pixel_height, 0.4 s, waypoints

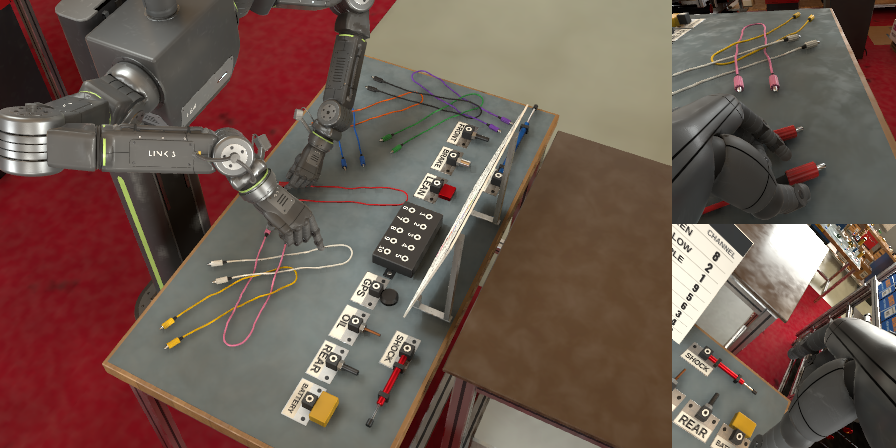R -100 1004 780, 0 100 0, 89 0 -46, 61, tips 13 -11 103, 13 89 104, 5 37 63, -9 34 56, -18 32 50. L -160 1362 1232, -59 81 5, 8 0 100, 13, tips 12 -21 104, 12 -58 105, 5 -36 63, -8 -34 55, -18 -33 50. Base. Camera 1381, -2 78 63, 100 3 0

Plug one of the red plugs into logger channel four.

R295235377500500500499t500500500i501500500m500499500r500500500l500500500 L286182010500500500499t500500500i500500500m500500500r500500500l499500500 B500500500
